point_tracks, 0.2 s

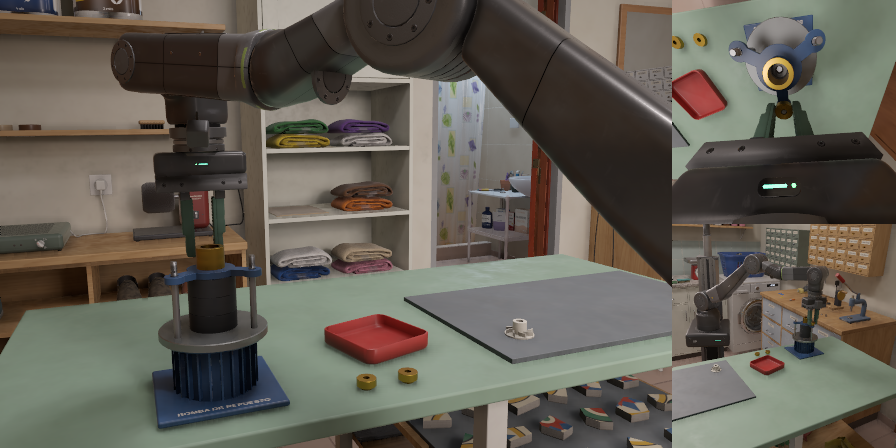R -170 28 732, 2 99 16, -95 7 -31, 24. Camera 318, -1 -99 -16
0: (198.3, 151.5, 0.712)
1: (220.7, 243.5, 0.738)
2: (186.2, 246.2, 0.725)

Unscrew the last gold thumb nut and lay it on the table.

0: (198.3, 151.5, 0.713)
1: (219.1, 243.6, 0.738)
2: (187.8, 246.0, 0.726)
